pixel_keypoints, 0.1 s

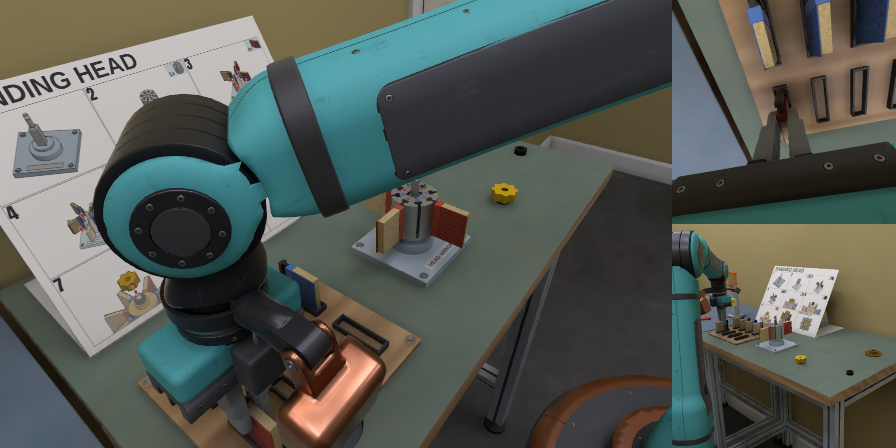R -74 158 389, 4 81 59, 64 -47 60, 10. Camera 408, -4 -81 -59

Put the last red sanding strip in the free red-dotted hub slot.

R385620487403779497420755482
